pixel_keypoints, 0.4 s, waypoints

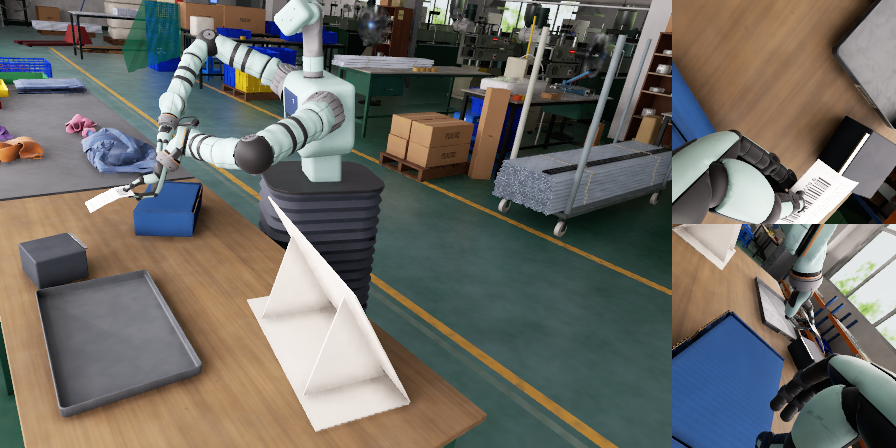R -548 -202 1574, -11 96 24, -2 24 -97, 20, tips 13 23 104, 18 55 105, 4 56 105. L -547 -88 1287, -83 26 -50, 0 -89 -46, 0, tips 13 -36 104, 19 -43 105, 4 -44 105. Base. Camera 1462, 10 -91 -40

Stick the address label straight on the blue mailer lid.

R331348500332404503327406497t500500500i500501500m500500500 L352422524307432534308442534t504480491i497512494m500507496 B500500500
